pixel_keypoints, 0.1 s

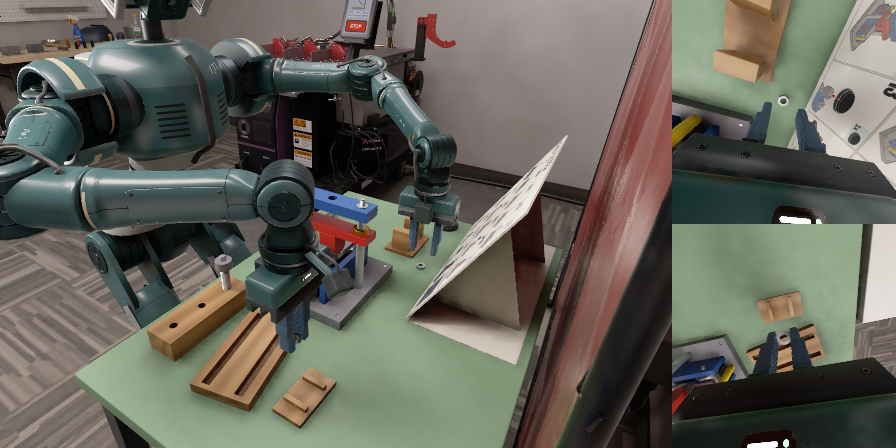R -56 149 557, -1 87 48, -55 40 -73, 18. L 184 47 878, -1 87 49, 89 23 -40, 34. Base. Camera 522, 1 -87 -49

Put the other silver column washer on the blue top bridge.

R453519520464621515449643522 B500500500
